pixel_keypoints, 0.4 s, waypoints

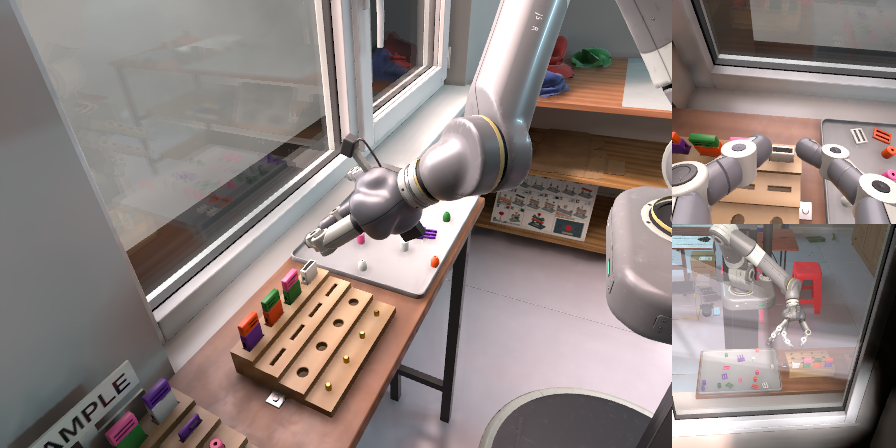R -19 9 689, -67 32 68, 46 -53 71, 20, tips 0 -23 176, 30 125 157, 0 21 178, -30 125 157. Camera 552, -8 -82 -56

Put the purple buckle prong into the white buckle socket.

R558384565522476560532454562t500501500i500499500m500500500r500500500
